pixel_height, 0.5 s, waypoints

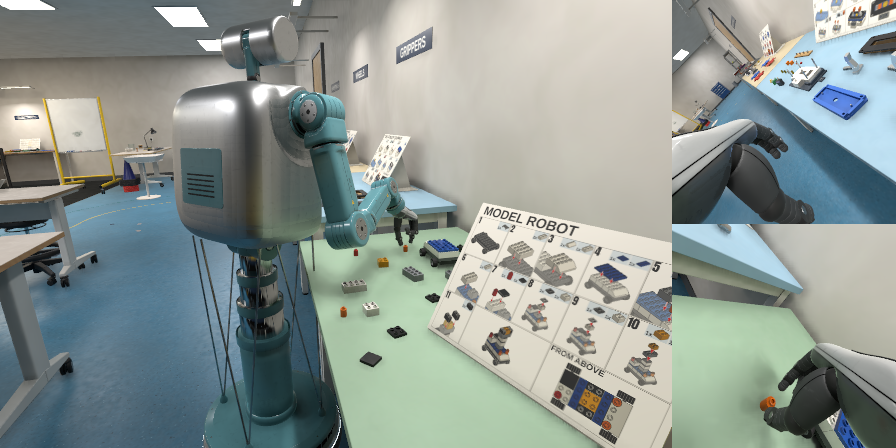R 224 418 1262, 0 100 0, 85 0 53, 16, tips 16 25 124, 15 68 126, 6 43 74. L -294 249 1641, 0 100 1, 3 1 -100, 75, tips 15 -2 124, 23 -92 125, 6 -92 125. Base. Camera 458, -1 27 96, 100 4 0

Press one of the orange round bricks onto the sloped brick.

R405244022501500500487t500508500i501488500m500500500 L269180209500500500499t500500500i500500500m500499499 B500500500
